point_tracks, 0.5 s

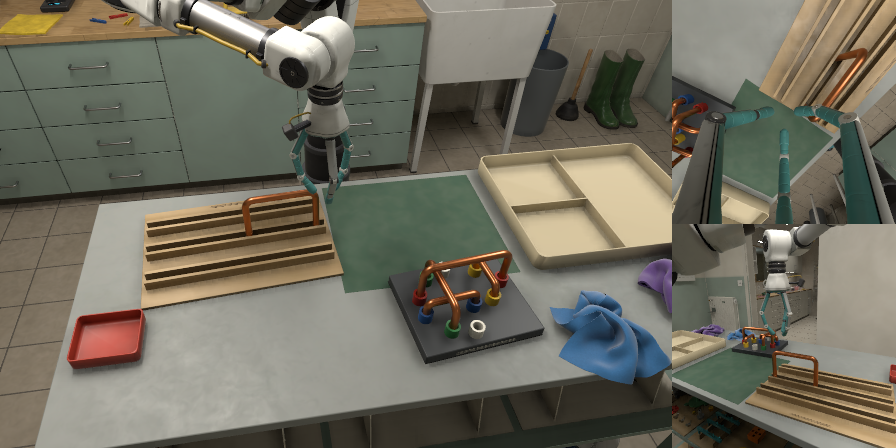R -20 -65 996, -1 74 68, -25 -66 71, 36, tips 0 -24 200, 21 12 200, -21 12 200. Base. Camera 814, 1 -73 -69
0: (324.5, 137.8, 0.915)
1: (328.0, 198.6, 0.977)
2: (321.4, 181.2, 1.016)
3: (0.000, -0.024, 0.200)
4: (0.021, 0.012, 0.200)
5: (-0.021, 0.012, 0.200)
base: (0.000, 0.000, 0.000)

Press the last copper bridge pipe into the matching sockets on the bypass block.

0: (269.8, 127.4, 0.957)
1: (276.5, 186.0, 1.020)
2: (272.4, 169.5, 1.059)
4: (0.021, 0.012, 0.199)
5: (-0.021, 0.013, 0.200)
